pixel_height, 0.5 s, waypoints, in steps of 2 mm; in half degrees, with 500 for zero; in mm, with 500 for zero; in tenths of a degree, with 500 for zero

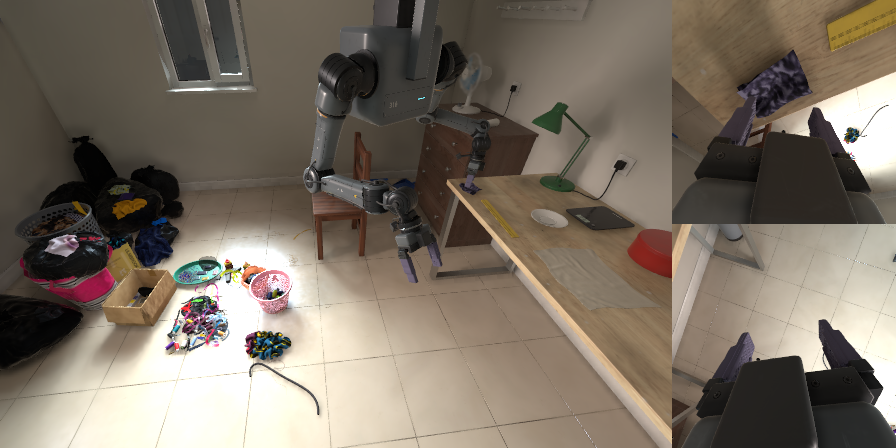R 250 594 575, 34 82 -46, -81 0 -59, 94. L 714 744 1371, 0 100 0, -52 0 -86, 76. Base. Camera 1607, 0 60 80, 100 0 0

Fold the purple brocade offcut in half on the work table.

R424269506 L468180431500461500500 B500500500
